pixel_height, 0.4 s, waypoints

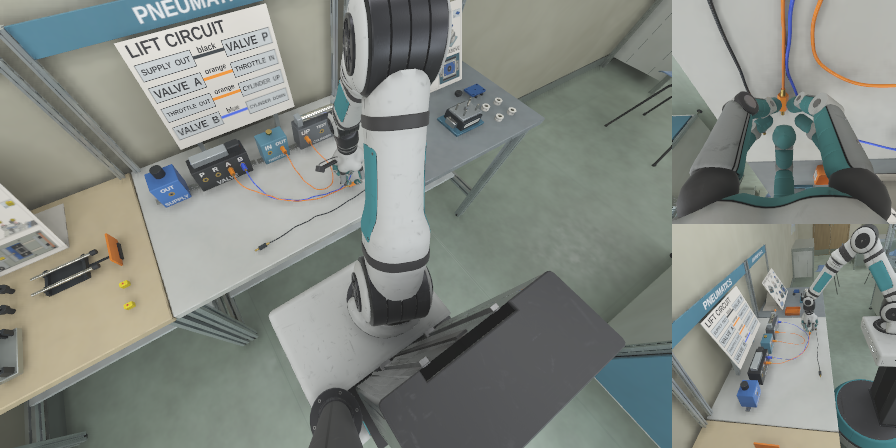R 53 726 588, 13 99 7, 43 -12 89, 26, tips 0 -19 147, 18 -5 147, 13 18 146, 13 -17 93, -22 -7 146. Base. Camera 773, 0 87 49, 100 0 0

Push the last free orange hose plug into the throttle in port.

R349182015500501500499t500500500i500500500m500500500r500500500l500500500
